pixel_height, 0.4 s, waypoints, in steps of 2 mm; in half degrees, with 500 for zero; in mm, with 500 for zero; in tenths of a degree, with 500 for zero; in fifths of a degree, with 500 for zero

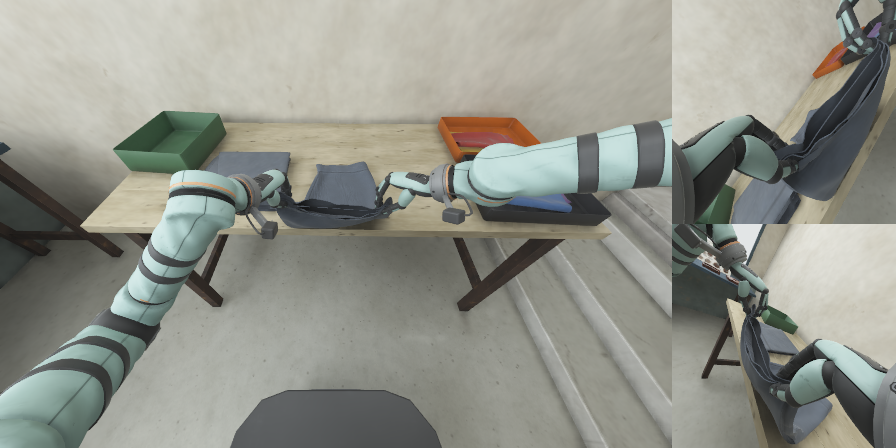R 96 341 325, -39 92 2, -66 -29 69, 0, tips 12 32 104, 16 45 105, 4 45 105. L -109 341 347, 12 94 32, -32 35 -88, 0, tips 13 -32 104, 16 -45 105, 3 -45 105. Base. Head 0 40. Camera 1316, 0 77 64, 100 0 0

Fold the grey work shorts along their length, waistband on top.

R381207488500500500499t502516494i501488495m500495498 L285199488500500500499t502483493i500512495m500505497 B476508500
